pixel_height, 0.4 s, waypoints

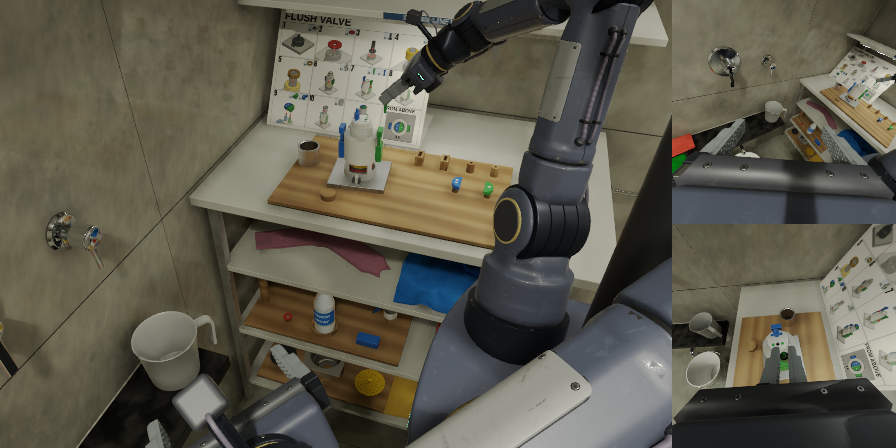R 101 494 1030, -67 71 21, 31 1 95, 11. L -103 412 269, -42 44 80, 83 -17 53, 110. Base. Camera 707, -1 63 78, 100 1 0

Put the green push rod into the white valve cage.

R366097209500491500490 L222396294 B500500500
